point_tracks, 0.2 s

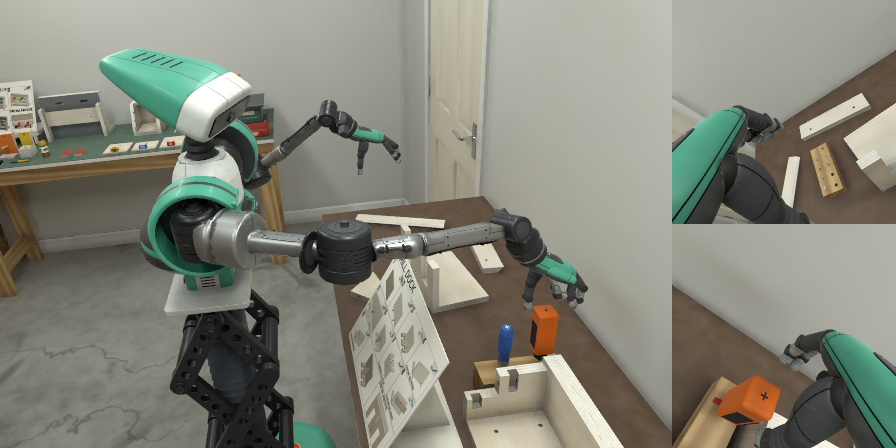R 446 162 1137, 7 89 45, 100 -9 3, 76, tips 15 2 125, 24 92 126, 6 93 125, -10 40 66, -22 39 59. L 128 -176 1632, 25 83 49, -95 31 -4, 96, tips 15 12 123, 21 -106 124, 4 -106 125, -12 -107 122, -28 -105 102. Base. Camera 971, -8 -88 -48
0: (555.5, 251.1, 1.082)
1: (526.3, 303.1, 1.136)
2: (571.5, 298.8, 1.138)
3: (0.015, 0.002, 0.125)
4: (0.024, 0.092, 0.126)
5: (0.006, 0.093, 0.125)
6: (-0.010, 0.040, 0.066)
7: (-0.022, 0.039, 0.059)
10: (369.0, 127.3, 1.573)
11: (359.5, 170.1, 1.630)
12: (396.2, 158.2, 1.635)
13: (0.015, 0.012, 0.123)
14: (0.021, -0.106, 0.124)
15: (0.004, -0.106, 0.125)
16: (-0.012, -0.107, 0.122)
17: (-0.028, -0.105, 0.102)
base: (0.000, 0.000, 0.000)

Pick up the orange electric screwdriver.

0: (555.0, 256.7, 1.088)
1: (526.3, 308.5, 1.140)
2: (571.3, 304.0, 1.143)
5: (0.006, 0.092, 0.125)
6: (-0.010, 0.040, 0.065)
7: (-0.021, 0.039, 0.060)
10: (368.9, 127.2, 1.573)
11: (359.4, 170.0, 1.630)
12: (396.1, 158.1, 1.635)
13: (0.015, 0.013, 0.122)
